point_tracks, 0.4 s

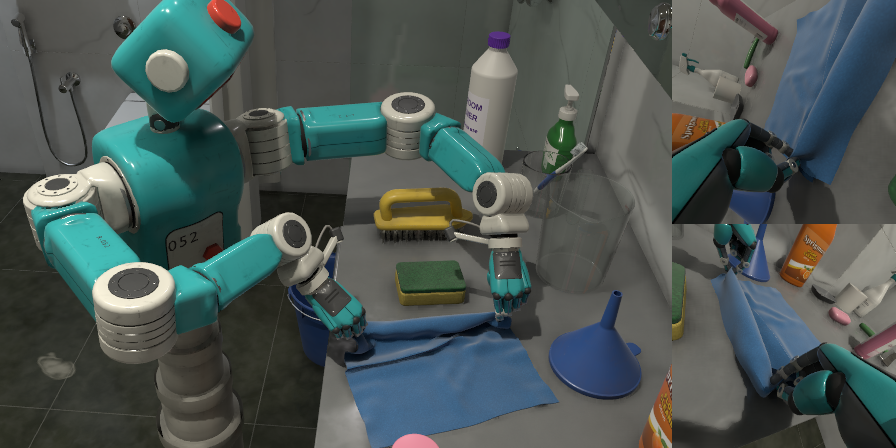R 27 139 882, 25 63 73, 67 43 -60, 0, tips 3 32 78, 12 32 81, 4 30 42, -6 29 37, -14 28 34. L 222 123 903, 10 82 57, 6 -57 82, 0, tips 10 -27 80, 11 -35 81, 5 -30 42, -6 -28 37, -14 -27 34. Camera 654, 1 -82 -58
0: (332.2, 275.5, 0.794)
1: (350.1, 323.5, 0.888)
2: (360.5, 331.4, 0.876)
3: (0.003, 0.032, 0.078)
4: (0.012, 0.032, 0.081)
5: (0.004, 0.030, 0.042)
6: (-0.006, 0.029, 0.037)
7: (-0.014, 0.028, 0.034)
10: (501.9, 242.6, 0.835)
11: (497.1, 308.5, 0.911)
12: (499.2, 318.6, 0.894)
13: (0.010, -0.027, 0.080)
14: (0.011, -0.035, 0.081)
15: (0.005, -0.030, 0.042)
16: (-0.006, -0.028, 0.037)
17: (-0.014, -0.027, 0.034)

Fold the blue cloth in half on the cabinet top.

0: (327.1, 238.1, 0.792)
1: (345.5, 290.2, 0.886)
2: (355.9, 297.7, 0.874)
3: (0.012, 0.036, 0.077)
4: (0.013, 0.024, 0.077)
7: (-0.014, 0.027, 0.034)
10: (498.3, 204.2, 0.831)
11: (493.9, 273.6, 0.907)
12: (495.9, 283.1, 0.890)
13: (0.011, -0.036, 0.077)
14: (0.013, -0.026, 0.077)
